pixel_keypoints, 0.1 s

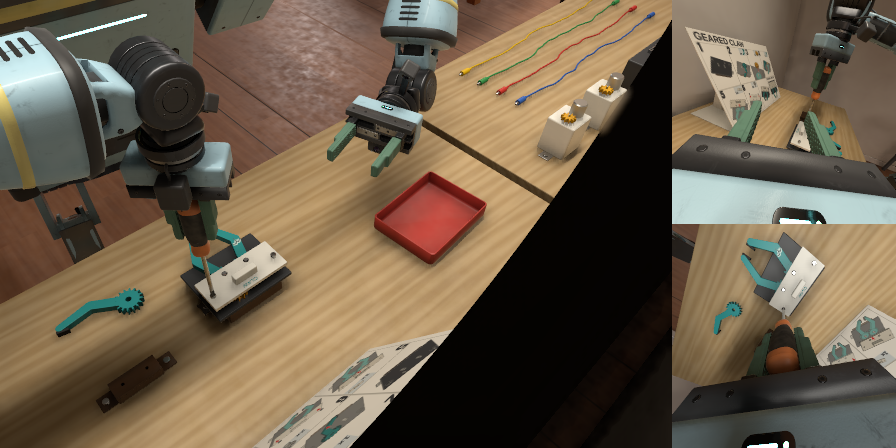R -176 5 650, -2 67 74, 100 2 1, 29. L 28 -94 754, -48 64 -60, -88 -36 31, 60. Base. Camera 688, 2 -68 -74

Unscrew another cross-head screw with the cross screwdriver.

R341395506353509499368501508 L552338500
